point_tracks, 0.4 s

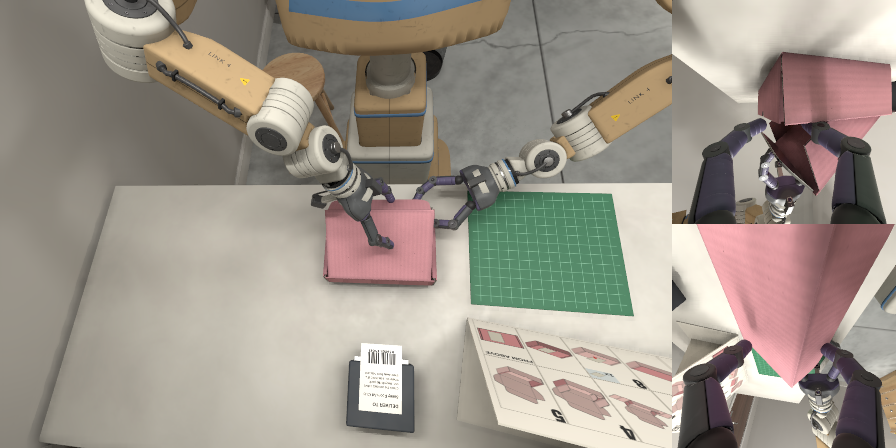R 101 -5 666, 57 41 71, 9 -89 44, 81, tips 0 -46 146, 0 52 147. L 185 -28 733, -84 40 37, 26 89 -37, 41, tips 0 29 146, 0 -28 146. Base. Camera 1573, -15 -34 -93
0: (354.6, 190.2, 0.581)
1: (386.9, 244.5, 0.644)
2: (388.3, 197.3, 0.689)
3: (0.000, -0.046, 0.146)
4: (0.000, 0.052, 0.147)
10: (479.1, 184.6, 0.689)
11: (427.9, 222.7, 0.722)
12: (417.6, 197.5, 0.745)
13: (0.000, 0.029, 0.146)
14: (0.000, -0.028, 0.146)
base: (0.000, 0.000, 0.000)

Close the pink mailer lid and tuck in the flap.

0: (354.6, 193.9, 0.584)
1: (386.6, 243.9, 0.651)
2: (388.0, 204.9, 0.688)
3: (0.000, -0.047, 0.146)
4: (0.000, 0.041, 0.147)
10: (479.2, 185.0, 0.691)
11: (428.2, 223.1, 0.725)
12: (417.8, 197.5, 0.747)
13: (0.000, 0.030, 0.147)
14: (0.000, -0.029, 0.146)
